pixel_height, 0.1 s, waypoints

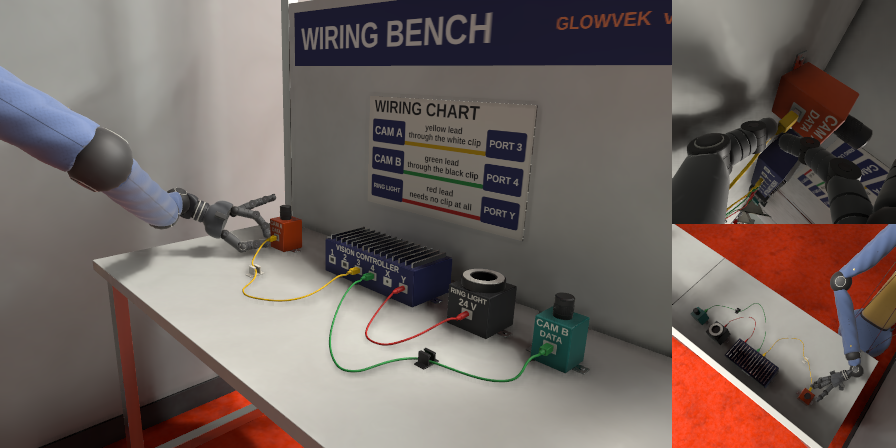R -210 470 1494, 90 42 11, 31 -79 53, 63, tips 0 -19 179, 15 127 155, -15 5 174. Base. Camera 518, 0 28 96, 100 -1 0

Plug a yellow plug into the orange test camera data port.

R263236047499501500484t500526488i500501500m500480489 B500500500
